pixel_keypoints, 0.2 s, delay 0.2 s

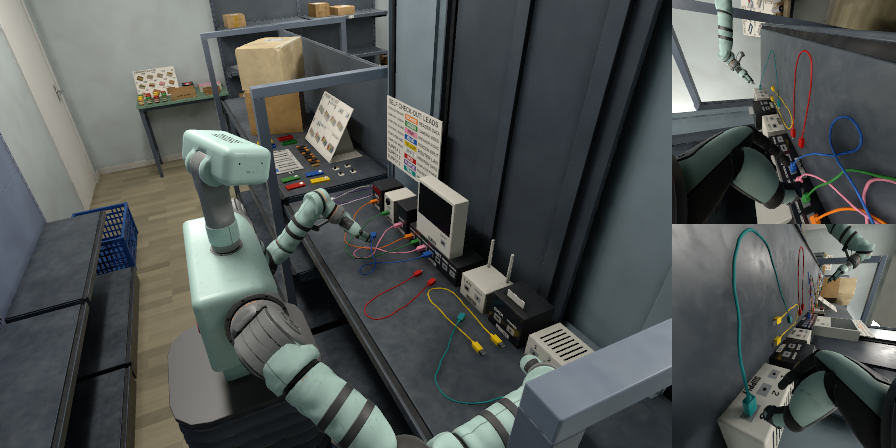R 465 334 908, 72 40 56, -36 -48 80, 15, tips 13 21 104, 13 59 105, 6 37 62. L 97 45 1355, 61 36 71, -58 -41 71, 14, tips 13 -21 104, 13 -58 105, 5 -37 62. Base. Camera 882, -7 -84 -53

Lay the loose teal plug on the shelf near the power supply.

R670689528700712531686694535t500498500i500501500m500500500 L507499500524515502532523497t500500500i499500500m500500500 B500500500
